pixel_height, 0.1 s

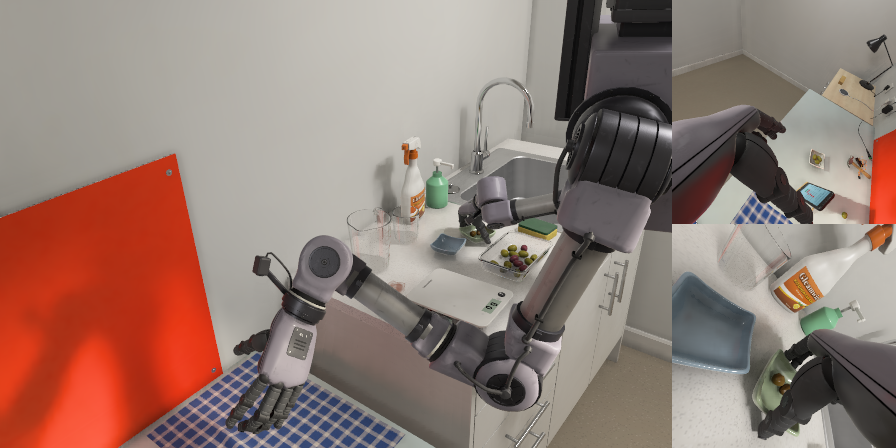R 352 829 1470, 27 94 18, -47 -4 88, 81, tips 15 -4 125, 25 97 127, 5 88 125, -11 40 64, -27 37 58. L -183 584 626, -70 69 17, -8 -32 94, 96, tips 15 12 123, 26 -105 124, 5 -106 125, -16 -106 122, -40 -102 103. Base. Camera 851, -3 47 88, 100 7 0

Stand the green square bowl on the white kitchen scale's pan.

R475229028500500500484t500516502i500496500m500489498r500500497l500500498 B500500500
